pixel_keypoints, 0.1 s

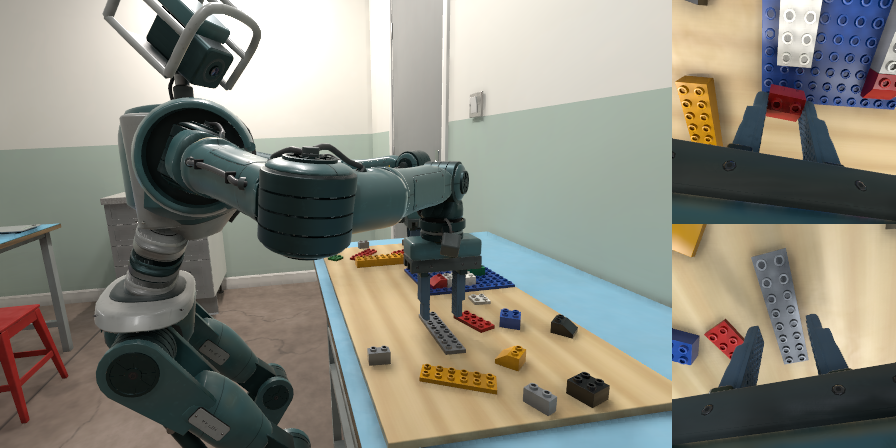R 172 140 616, 5 98 21, -99 6 -9, 43. L 185 69 897, 4 98 21, -1 21 -98, 31. Base. Camera 325, -5 -98 -21

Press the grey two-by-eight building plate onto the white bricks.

R604520500 L581472496583548512580544480 B500500500
